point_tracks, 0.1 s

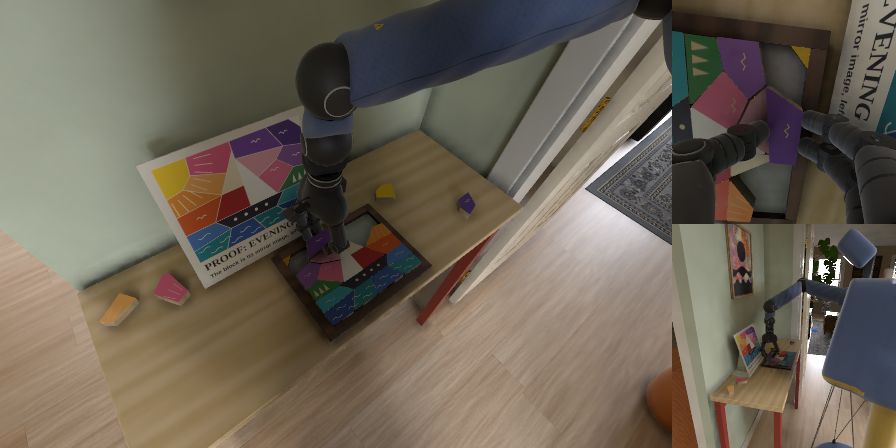R -33 31 705, -7 59 80, -64 -65 42, 30, tips 0 -26 177, 15 26 179, -15 25 178. Base. Camera 629, 7 -60 -80
0: (321.9, 201.2, 0.608)
1: (326.9, 245.2, 0.694)
2: (312.6, 229.8, 0.715)
3: (0.000, -0.026, 0.177)
4: (0.015, 0.026, 0.179)
5: (-0.015, 0.025, 0.178)
base: (0.000, 0.000, 0.000)

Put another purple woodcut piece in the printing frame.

0: (322.4, 201.3, 0.610)
1: (325.5, 243.2, 0.698)
2: (315.5, 232.5, 0.713)
3: (0.000, -0.020, 0.175)
4: (0.015, 0.020, 0.177)
5: (-0.015, 0.021, 0.177)
